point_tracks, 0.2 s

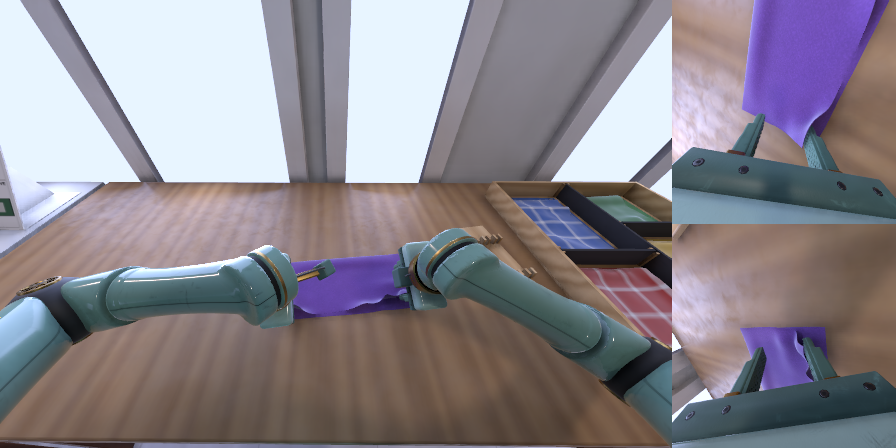R 144 125 489, -6 35 94, 11 93 -34, 52. L -104 143 468, -6 34 94, 12 93 -33, 52. Base. Head 0 42. Camera 449, 0 -74 -67
0: (425.6, 272.6, 0.377)
1: (398.2, 264.0, 0.502)
2: (405.3, 298.1, 0.477)
10: (273.3, 287.8, 0.355)
11: (285.4, 310.7, 0.456)
12: (283.6, 274.4, 0.480)
base: (0.000, 0.000, 0.000)
head: (0.000, 0.732)

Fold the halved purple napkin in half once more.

0: (425.1, 267.2, 0.376)
1: (397.9, 261.0, 0.502)
2: (405.9, 297.6, 0.472)
10: (272.5, 282.4, 0.354)
11: (284.6, 310.7, 0.450)
12: (283.2, 271.5, 0.479)
head: (0.002, 0.733)
